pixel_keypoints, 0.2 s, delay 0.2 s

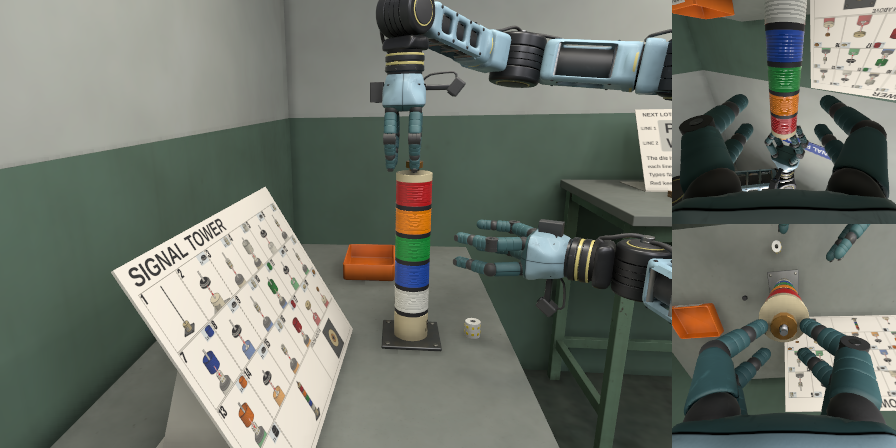R 109 -103 763, 2 97 25, -19 25 -95, 32, tips 18 -24 131, 19 24 131, -19 24 131, -19 -24 131. L 214 29 731, -81 -14 57, -58 22 -78, 74, tips 19 45 131, 19 -45 131, -19 -45 131, -19 45 131. Base. Camera 407, -2 -97 -25

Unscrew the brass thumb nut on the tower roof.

R574289519586401493559403543i500500500m500500500r500499500 L720547500626537503647516498t500500500i500500500m500500500r500500500 B500500500
